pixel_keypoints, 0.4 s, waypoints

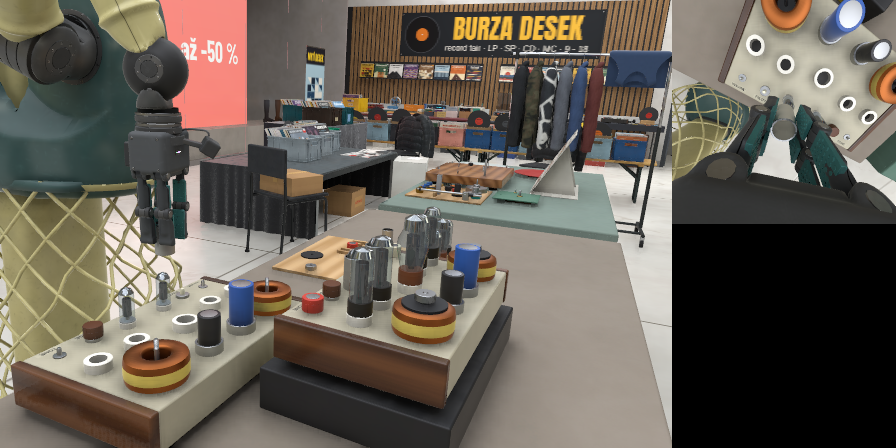R -258 8 796, -4 97 26, -20 25 -95, 26. Base. Camera 409, 4 -97 -25

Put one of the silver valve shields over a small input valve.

R323409497329524481323530512 B500500500
